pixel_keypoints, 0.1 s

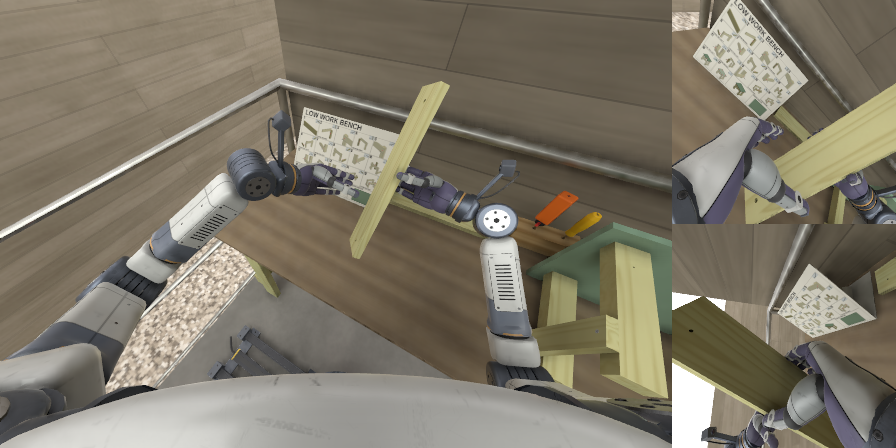R 138 -120 512, -94 -29 -17, -3 -44 90, 82, tips 15 0 125, 21 97 125, 4 97 125, -13 98 122, -28 93 108. L 35 -90 522, 94 29 17, 3 44 -90, 96, tips 15 12 123, 21 -106 124, 4 -106 126, -13 -106 121, -27 -102 104. Base. Head 0 52. Camera 699, 0 -62 -79

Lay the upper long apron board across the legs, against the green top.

R604445499565427513555414487t505556489i499468499m500482499r500492501l500500500 L464415499t500500500i500500500m500500500r500500500l500497499 B503505488 E499500
